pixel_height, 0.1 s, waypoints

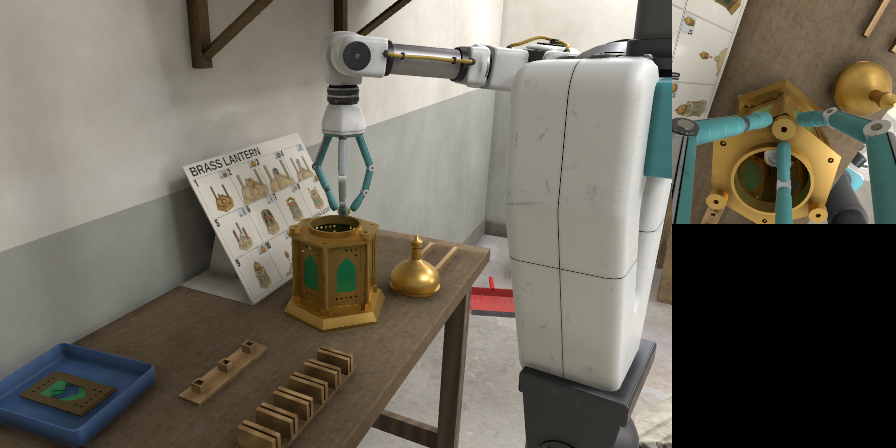R 13 330 1030, 0 100 0, 84 0 -54, 29, tips 0 -21 199, 18 11 199, -18 10 199. Base. Camera 511, 0 33 94, 100 1 0

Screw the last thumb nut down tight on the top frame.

R343207178500436501499t500501500i500500500m500501500 B500499500
